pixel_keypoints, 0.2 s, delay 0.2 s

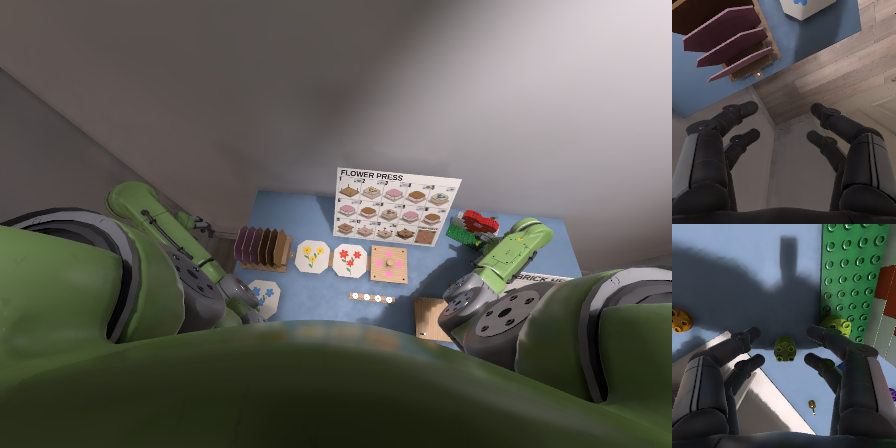R 556 134 868, 0 42 91, 58 -74 34, 49, tips 18 -33 146, 18 33 146, -18 32 146, -18 -32 146. L -443 57 716, 0 42 91, -54 76 -35, 58, tips 19 37 146, 18 -37 147, -18 -37 147, -18 37 146. Base. Camera 1666, 0 -42 -91

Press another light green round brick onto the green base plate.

R660537514637560515642543510t500501500i500499500m500500500r500500500 L337502500353538502370513497i500500500m500500500r500500500 B500500500
